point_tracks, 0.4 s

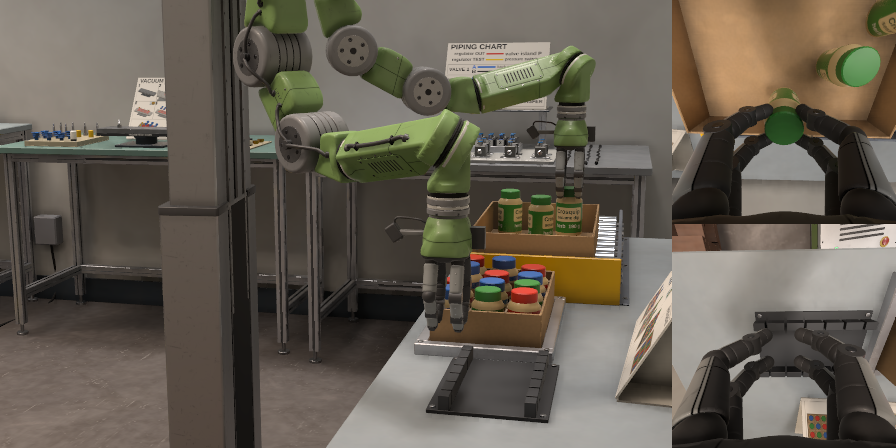R 160 135 1486, 1 98 18, 26 -18 95, 24, tips 19 -20 146, 18 20 146, -18 20 146, -18 -20 147. L 490 -71 2167, 2 98 18, 26 -18 95, 23, tips 19 20 146, 18 -20 146, -18 -19 146, -18 19 146. Base. Camera 474, -1 -98 -19
0: (447.0, 234.6, 1.465)
1: (444.2, 320.6, 1.466)
2: (448.9, 312.6, 1.507)
3: (0.019, -0.020, 0.146)
4: (0.018, 0.020, 0.146)
5: (-0.018, 0.020, 0.146)
6: (-0.018, -0.020, 0.147)
10: (570.1, 132.1, 2.145)
11: (569.2, 187.7, 2.187)
12: (568.3, 190.9, 2.146)
13: (0.019, 0.020, 0.146)
14: (0.018, -0.020, 0.146)
15: (-0.018, -0.019, 0.146)
16: (-0.018, 0.019, 0.146)
base: (0.000, 0.000, 0.000)

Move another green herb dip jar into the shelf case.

0: (446.0, 234.7, 1.464)
1: (443.3, 320.7, 1.465)
2: (448.1, 312.6, 1.507)
6: (-0.018, -0.021, 0.146)
10: (550.9, 119.3, 2.067)
11: (550.0, 177.7, 2.103)
12: (549.1, 179.7, 2.076)
13: (0.018, -0.004, 0.135)
14: (0.018, 0.015, 0.128)
15: (-0.018, 0.014, 0.129)
16: (-0.018, -0.015, 0.128)
